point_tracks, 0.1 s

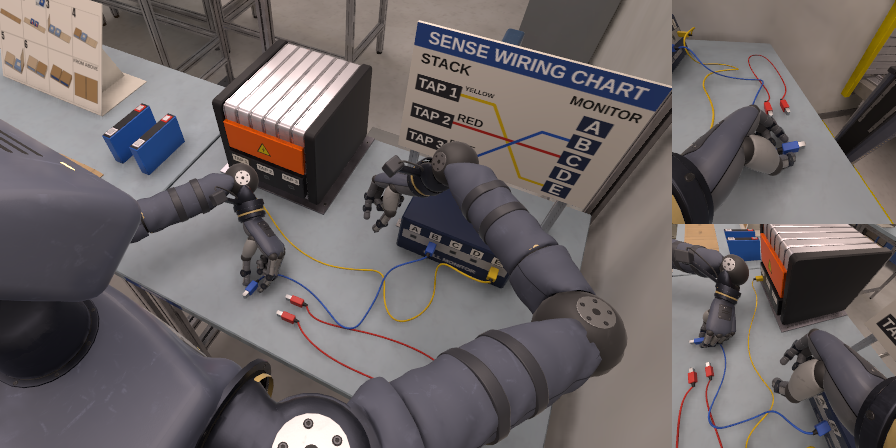R 72 -8 862, -33 78 53, -38 -62 68, 12, tips 15 28 124, 15 67 125, 6 43 74, -10 40 66, -22 39 59. L -176 127 934, -31 92 22, -89 -37 27, 9, tips 15 -30 125, 15 -64 125, 6 -43 74, -10 -40 66, -21 -39 60. Base. Camera 1692, 1 -60 -80
0: (396.1, 167.4, 0.799)
1: (375.0, 224.0, 0.851)
2: (367.8, 213.9, 0.873)
3: (0.015, 0.028, 0.124)
4: (0.015, 0.067, 0.125)
5: (0.006, 0.043, 0.074)
6: (-0.010, 0.040, 0.066)
7: (-0.022, 0.039, 0.059)
10: (268.6, 230.7, 0.907)
11: (247.4, 279.5, 0.938)
12: (258.7, 284.9, 0.930)
13: (0.015, -0.030, 0.125)
14: (0.015, -0.064, 0.125)
15: (0.006, -0.043, 0.074)
16: (-0.010, -0.040, 0.066)
17: (-0.021, -0.039, 0.060)
base: (0.000, 0.000, 0.000)

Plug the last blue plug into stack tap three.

0: (396.1, 167.4, 0.799)
1: (375.1, 224.0, 0.851)
2: (367.8, 213.9, 0.874)
6: (-0.010, 0.040, 0.065)
7: (-0.021, 0.039, 0.059)
10: (268.6, 230.6, 0.907)
11: (248.6, 280.0, 0.937)
12: (257.3, 284.2, 0.931)
13: (0.015, -0.036, 0.125)
14: (0.016, -0.059, 0.125)
15: (0.006, -0.043, 0.075)
16: (-0.010, -0.041, 0.066)
